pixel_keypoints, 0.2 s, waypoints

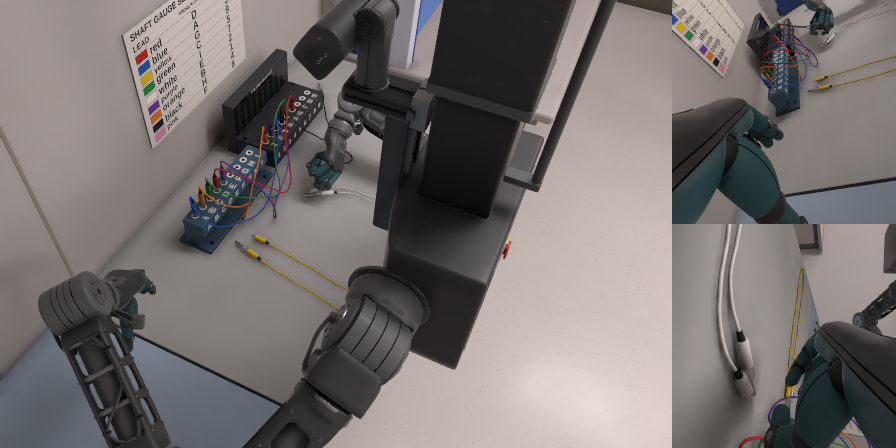R -66 -109 1546, -76 59 29, 32 71 -63, 12, tips 18 28 106, 17 66 108, 6 44 74, -10 40 66. L -345 162 1063, -3 65 76, -10 75 -65, 96, tips 15 12 123, 21 -106 124, 4 -106 125, -13 -107 122. Base. Camera 1148, 3 -65 -76

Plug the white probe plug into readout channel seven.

R510393502471428502476444500t500499500i500500500m500500500r500500500 L288576500 B500500500
